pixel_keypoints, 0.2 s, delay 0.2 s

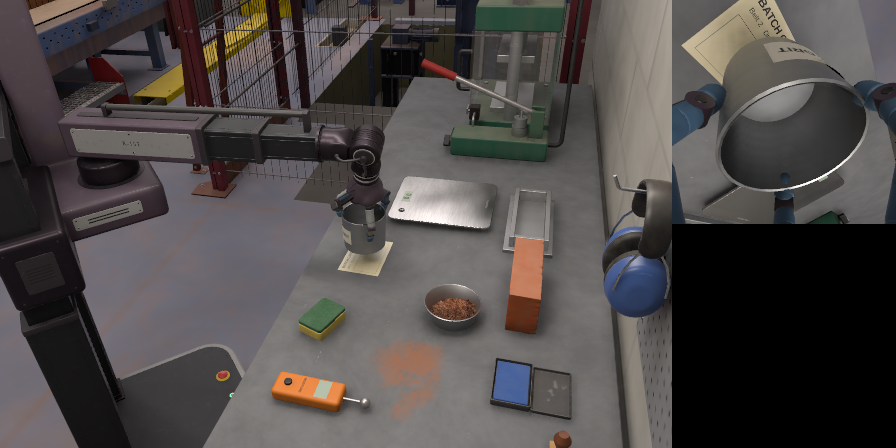R 71 -12 1481, 2 63 78, -18 -76 62, 102, tips 0 -55 147, 54 32 147, -52 30 147. Camera 926, -7 -83 -55

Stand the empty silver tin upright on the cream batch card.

R529448505533522508524473501t502513500i452485491m544488491
